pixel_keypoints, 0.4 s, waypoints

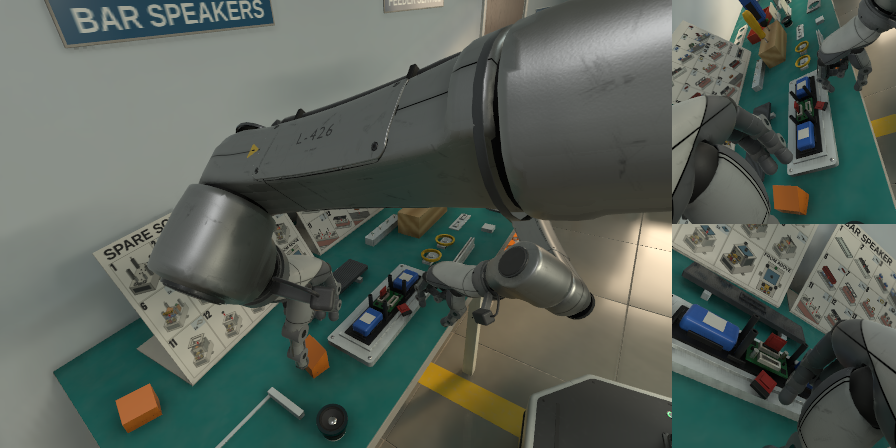R 194 173 705, -5 76 65, -61 -54 58, 23, tips 14 23 134, 16 78 135, 7 47 81, -11 43 71. L -26 143 463, 11 86 49, -30 50 -81, 66, tips 12 -10 134, 26 -92 135, 7 -92 135, -11 -44 71. Base. Camera 565, -11 -87 -49

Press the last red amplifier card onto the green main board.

R612568500603638502589619497t503521499i500523499m499506519r500500509 L465549500466703496491625504t500500500i500500500m500500500r500500500 B500500500
